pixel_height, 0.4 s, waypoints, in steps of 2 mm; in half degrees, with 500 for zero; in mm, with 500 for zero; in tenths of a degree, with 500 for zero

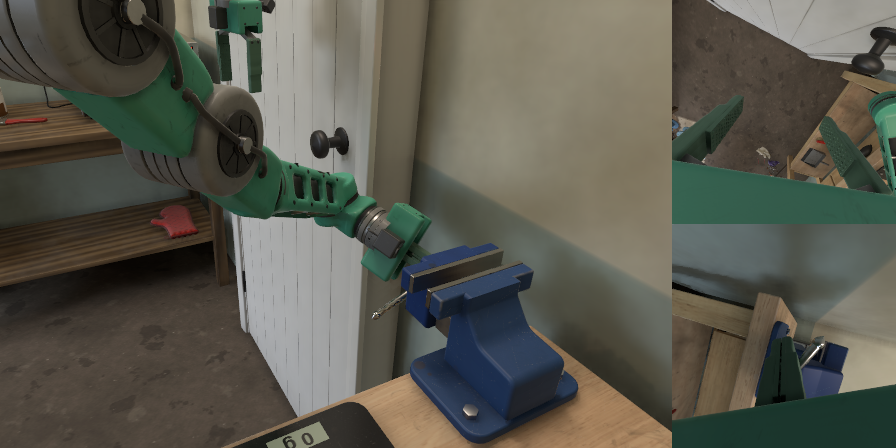R 185 415 601, 75 26 -61, 45 -87 18, 0. L -177 208 965, 0 100 0, 61 0 -79, 104. Base. Camera 1335, 1 47 88, 100 -2 0

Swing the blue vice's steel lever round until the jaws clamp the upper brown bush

R443257488491510489501 L239079563500500500500 B500500500
